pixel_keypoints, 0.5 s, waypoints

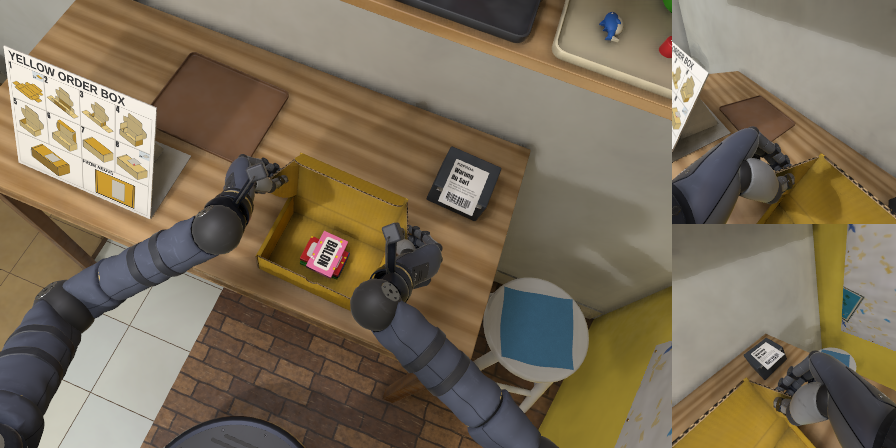R 125 17 912, -18 -43 88, 98 0 20, 0, tips 15 39 124, 21 53 125, 4 53 125, -12 54 121, -27 50 110. L -104 -89 940, 62 -5 79, 56 74 -39, 0, tips 15 -38 124, 21 -52 125, 5 -52 125, -12 -53 122, -27 -50 110. Base. Camera 1812, 8 -40 -91

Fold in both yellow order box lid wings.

R561581516548514506559519506t501514495i499495498m500496498r500499500l500500500 L406467497456448496449441496t502487495i500507497m499503498r500502499l500500500 B500500500
